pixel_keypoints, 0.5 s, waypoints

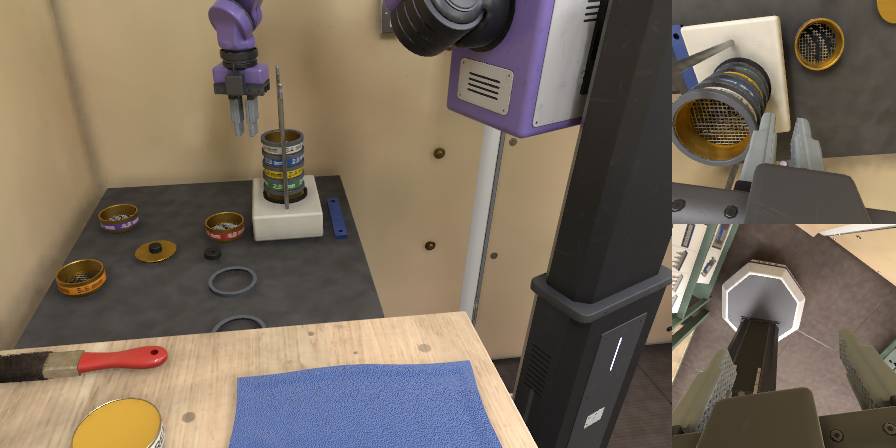R 314 -360 1068, 0 87 49, 66 -37 65, 94. L -176 -187 1040, 1 87 49, -99 -7 14, 17. Base. Camera 1339, -1 -87 -49

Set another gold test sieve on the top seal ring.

R662140500640239500666227500 L378353516369432533402447496 B500500500
